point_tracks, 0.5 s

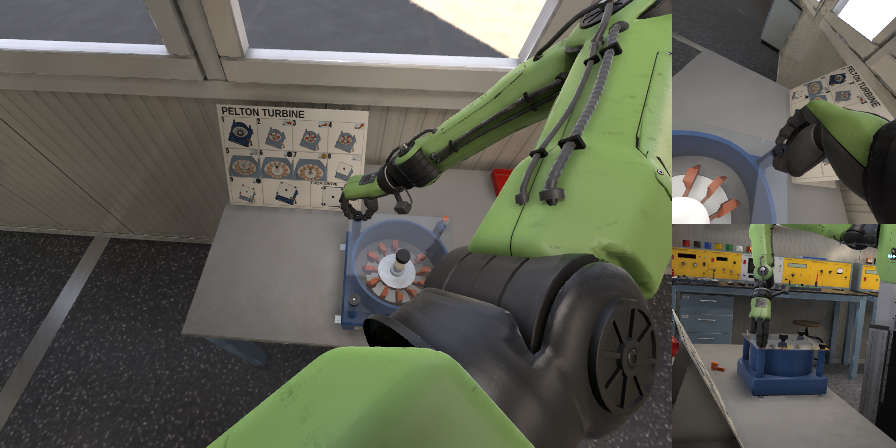R 54 -24 705, 2 55 83, -92 -31 23, 17, tips 16 30 124, 24 63 126, 6 62 125, -10 42 56. Base. Head -37 57. Camera 755, 0 -54 -84
0: (359.6, 180.3, 0.605)
1: (364.2, 215.7, 0.700)
2: (350.0, 211.1, 0.709)
3: (0.016, 0.030, 0.124)
4: (0.024, 0.063, 0.126)
5: (0.006, 0.062, 0.125)
6: (-0.010, 0.042, 0.056)
base: (0.000, 0.000, 0.000)
head: (-0.651, 1.001)

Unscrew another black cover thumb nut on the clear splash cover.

0: (358.2, 181.8, 0.600)
1: (361.5, 212.9, 0.703)
2: (352.4, 212.8, 0.704)
3: (0.016, 0.049, 0.118)
4: (0.022, 0.050, 0.122)
5: (0.006, 0.053, 0.121)
